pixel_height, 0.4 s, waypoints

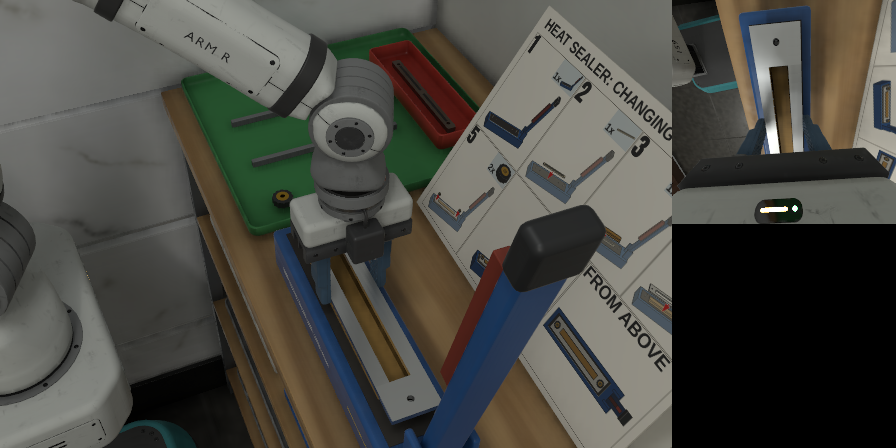R 9 621 540, 0 100 0, 93 0 37, 51. Base. Camera 717, -1 70 71, 100 1 0

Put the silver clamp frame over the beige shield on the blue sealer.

R351284090500500500490 B500500500
